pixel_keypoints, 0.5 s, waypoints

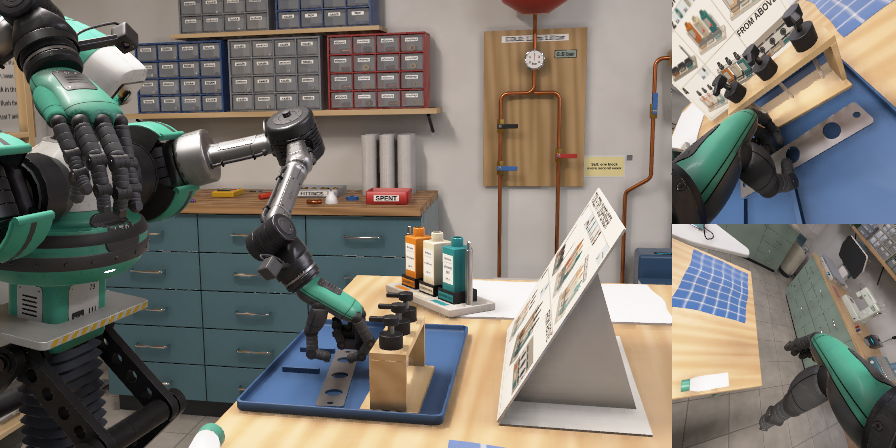R -243 -28 829, 3 99 16, 68 10 -73, 96, tips 15 -12 123, 21 106 124, 4 106 125, -13 107 122, -28 104 102. L 6 215 1229, 2 99 16, -99 0 13, 13, tips 17 -27 106, 18 -65 108, 6 -43 73, -10 -40 65, -21 -39 59. Camera 435, -2 -99 -16

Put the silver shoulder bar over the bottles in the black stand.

R258283500 L501593500495706499510706500t500494500i501509500m500500501r500500501l500500501
